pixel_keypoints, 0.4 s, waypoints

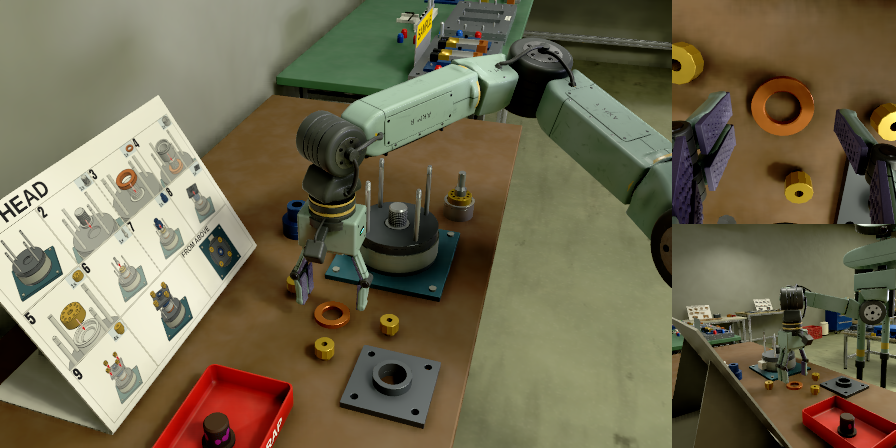R -4 103 935, 1 84 55, 95 16 -26, 75. Base. Camera 643, -1 -84 -55

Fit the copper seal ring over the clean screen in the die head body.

R495508505469600503523617506 B500500500
